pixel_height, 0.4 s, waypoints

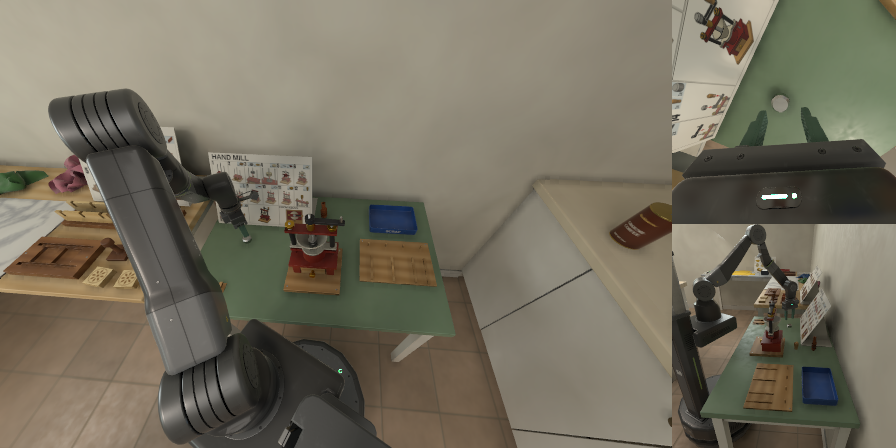R -366 697 546, 1 100 -1, 55 -1 -83, 48. Base. Head -61 50. Camera 776, 0 77 64, 100 0 0

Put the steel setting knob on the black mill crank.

R242230060501495500500 B500500500
